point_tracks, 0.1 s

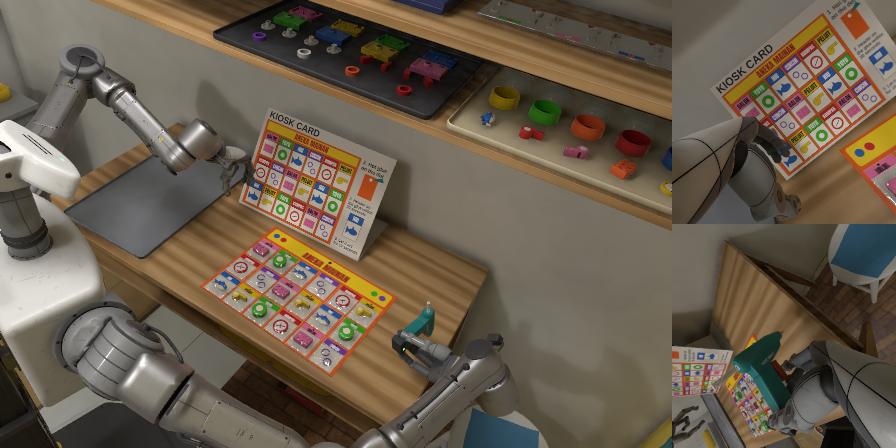R 152 250 1139, -81 -46 36, 13 47 87, 45, tips 14 22 137, 29 105 137, 9 62 127, -12 64 126. L -273 -104 1452, -10 73 68, -56 52 -64, 54, tips 13 -15 134, 26 -86 136, 7 -86 136, -11 -43 71. Base. Camera 1063, 9 -73 -68
0: (454.0, 368.6, 1.095)
1: (404.7, 333.4, 1.110)
2: (405.0, 341.6, 1.167)
3: (0.014, 0.022, 0.137)
4: (0.029, 0.105, 0.137)
5: (0.009, 0.062, 0.127)
6: (-0.012, 0.064, 0.126)
10: (235.3, 149.9, 1.370)
11: (227.5, 192.0, 1.428)
12: (245.8, 179.3, 1.476)
13: (0.013, -0.015, 0.134)
14: (0.026, -0.086, 0.136)
15: (0.007, -0.086, 0.136)
16: (-0.011, -0.043, 0.071)
base: (0.000, 0.000, 0.000)

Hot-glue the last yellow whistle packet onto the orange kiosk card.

0: (455.0, 364.3, 1.097)
1: (404.9, 331.4, 1.121)
2: (405.7, 338.3, 1.165)
3: (0.023, 0.066, 0.123)
5: (0.006, 0.049, 0.120)
6: (-0.012, 0.048, 0.119)
10: (235.3, 149.9, 1.370)
11: (227.4, 192.0, 1.428)
12: (245.8, 179.2, 1.476)
